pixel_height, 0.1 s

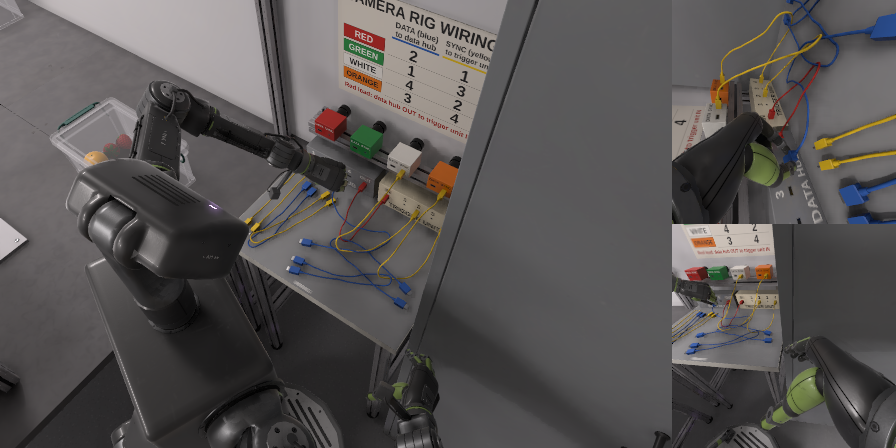R 100 950 313, -44 78 44, 71 0 70, 96, tips 15 -12 123, 21 106 124, 4 106 125, -13 107 122, -28 104 102. L -4 1026 874, 33 79 52, -85 0 53, 5, tips 16 -29 124, 16 -55 125, 7 -44 63, -10 -43 56, -22 -42 51. Base. Camera 1085, -1 81 58, 100 1 0

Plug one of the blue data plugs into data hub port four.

R391374135500500500500 L340182053500505500495t503475491i504523489m500500500r500500500l501501501
